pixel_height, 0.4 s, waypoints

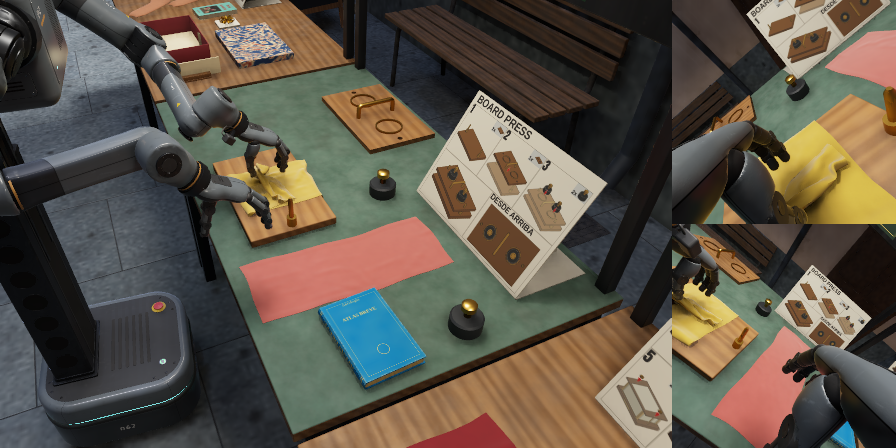R -208 716 847, 0 100 0, 91 0 42, 96, tips 16 -12 122, 29 106 123, 6 107 125, -18 107 121. L -180 811 1171, 0 100 0, -91 0 -40, 57, tips 17 -10 123, 27 -84 125, 6 -84 124, -16 -84 121. Base. Camera 899, 0 65 76, 100 1 0

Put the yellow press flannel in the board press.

R233221183t500500499i500500500m500500500r500499500 L266170082500500500498t500499500i500501500m500501500r500501500 B500500500
